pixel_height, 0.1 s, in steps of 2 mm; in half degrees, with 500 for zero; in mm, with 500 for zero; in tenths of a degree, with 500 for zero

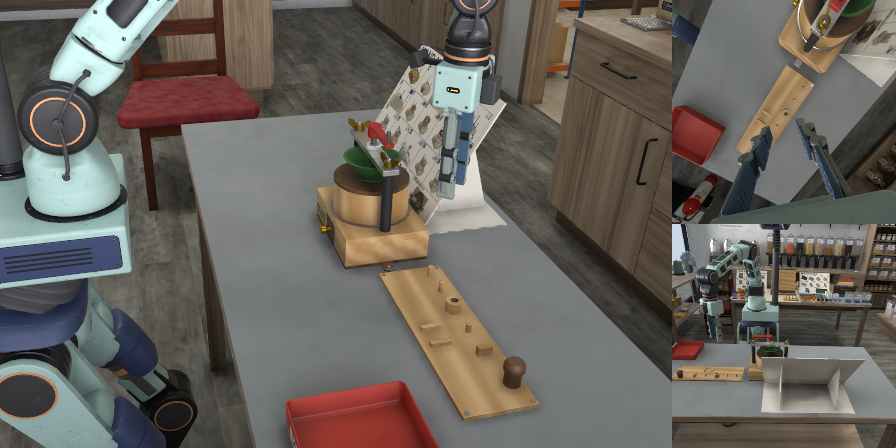R 187 474 993, 0 100 0, 44 0 90, 44. Base. Camera 1521, 1 49 87, 100 -2 0

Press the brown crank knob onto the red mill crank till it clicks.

R465202512500482499500
